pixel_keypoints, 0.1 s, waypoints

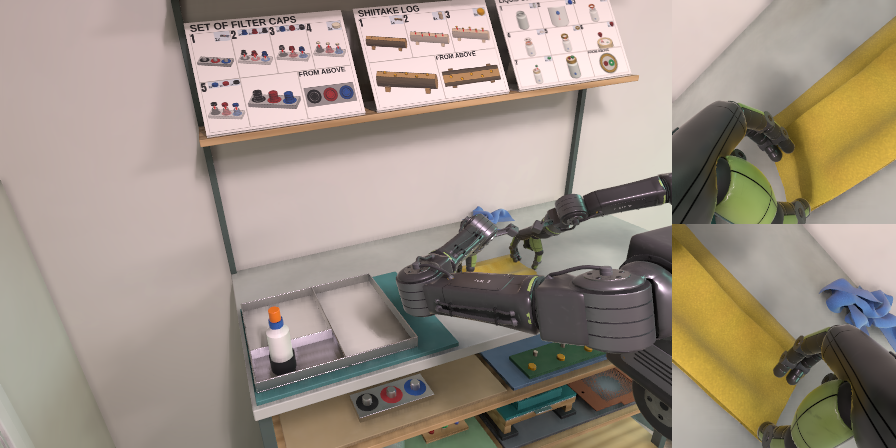R 559 110 1257, 9 91 41, -48 -32 82, 44, tips 15 18 124, 24 76 125, 6 77 125, -10 40 66, -22 39 59. L 358 149 1211, 8 91 41, 21 39 -90, 44, tips 15 -18 125, 24 -76 125, 6 -76 126, -10 -40 66, -22 -40 59. Base. Camera 699, -9 -91 -41

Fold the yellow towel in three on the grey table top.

R690503504698565500676551506t500499500m500499500r500500500l500500500 L626525503630591499618571506t500501500i500501500m500499500r500500500l500500499 B500500500
